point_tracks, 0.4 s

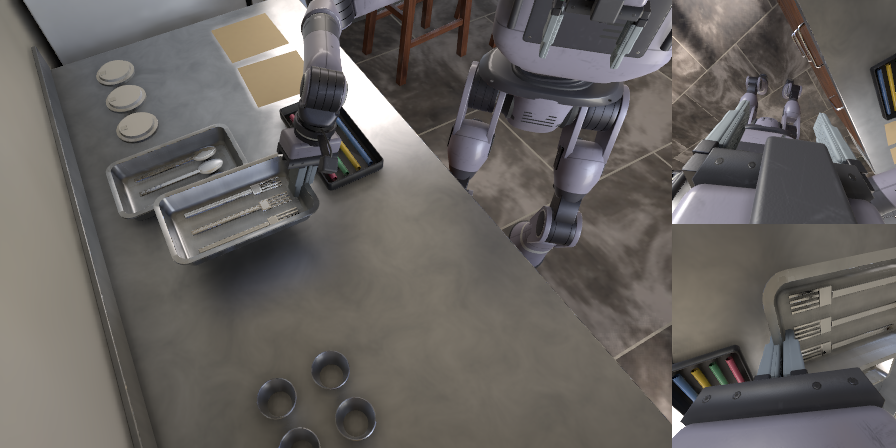R -69 -69 881, -24 66 71, -85 20 -48, 7. L 378 -266 736, 4 56 83, -95 -23 20, 94. Camera 764, -4 -56 -83
0: (311.0, 134.1, 0.796)
1: (304.3, 184.5, 0.888)
2: (291.2, 186.9, 0.875)
10: (614.0, -26.2, 0.637)
11: (541.0, 45.1, 0.748)
12: (618.8, 56.6, 0.725)

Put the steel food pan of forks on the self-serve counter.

0: (352.1, 130.5, 0.795)
1: (338.7, 182.0, 0.884)
2: (329.5, 183.7, 0.874)
10: (646.7, -28.6, 0.637)
11: (568.8, 43.1, 0.747)
12: (647.5, 54.5, 0.725)
